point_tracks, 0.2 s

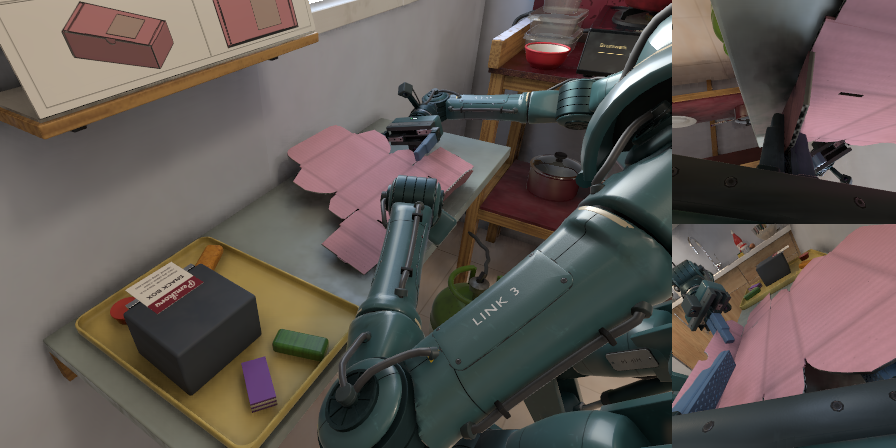R 121 -146 933, -55 62 -57, -77 -10 64, 108. L 147 -7 778, 22 11 97, -75 -61 24, 3. Base. Camera 475, -2 -82 -58
0: (418.4, 124.4, 1.001)
1: (420.3, 152.6, 0.892)
2: (368.1, 152.9, 0.974)
10: (416.6, 209.4, 0.661)
11: (414.3, 215.0, 0.780)
12: (424.7, 223.0, 0.775)
base: (0.000, 0.000, 0.000)

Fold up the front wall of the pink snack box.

0: (418.4, 124.2, 1.001)
1: (420.3, 152.5, 0.892)
2: (368.1, 152.7, 0.974)
10: (412.5, 207.1, 0.664)
11: (413.7, 215.8, 0.782)
12: (423.2, 222.4, 0.776)
